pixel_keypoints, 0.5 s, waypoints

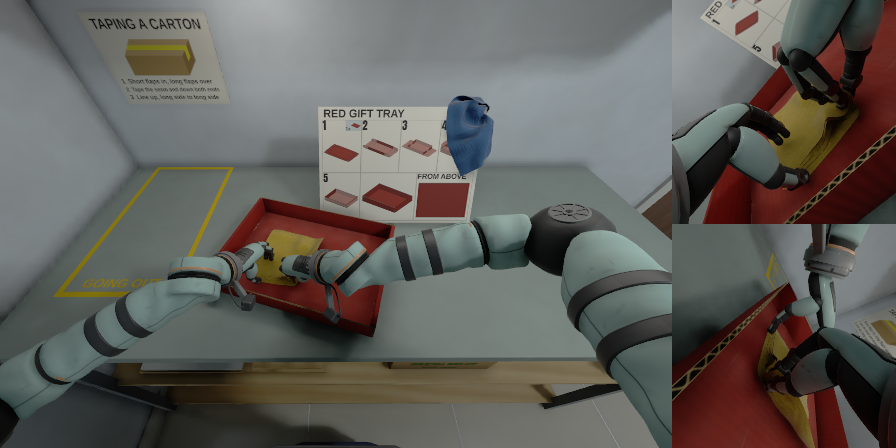R -92 117 582, -14 39 91, -93 -37 1, 0, tips 12 29 106, 18 40 105, 2 42 107. L -169 103 601, 7 51 86, -31 83 -47, 44, tips 12 -11 104, 17 -68 105, 3 -67 105. Base. Head 0 36. Camera 1312, 0 -68 -73

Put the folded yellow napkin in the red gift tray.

R463558494t503526490i498488495m502490495 L408532502421585500434544505t501500500i500500500m500500500 E501501
